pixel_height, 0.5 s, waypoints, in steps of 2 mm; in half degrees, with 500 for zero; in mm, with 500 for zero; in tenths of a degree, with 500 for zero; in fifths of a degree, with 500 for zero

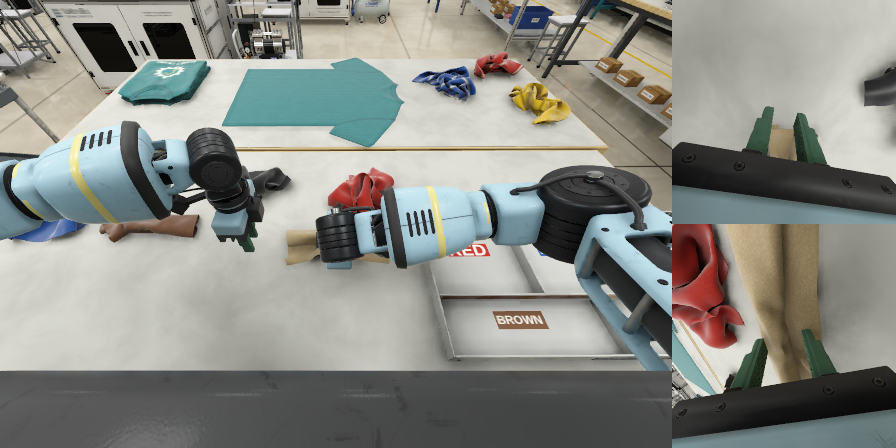R 6 508 346, 0 84 54, -1 54 -84, 43. L -180 454 312, 0 100 0, -1 0 100, 26. Base. Head 0 52. Camera 1360, 0 79 62, 100 0 0

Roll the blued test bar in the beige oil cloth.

R338246429474500500511 L249239453 E500500
